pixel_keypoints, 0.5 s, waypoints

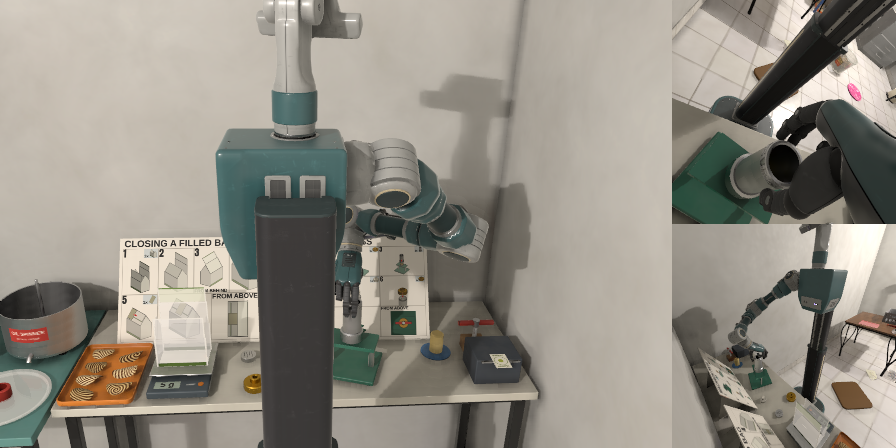R 41 207 1433, -2 93 38, -15 37 -92, 56, tips 15 11 125, 24 82 126, 6 83 126, -10 41 66, -21 39 59. Base. Camera 1688, 2 -93 -38

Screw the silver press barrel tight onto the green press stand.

R516556501519613490511626511t500508500i500485500m500482500r500500500l501500499
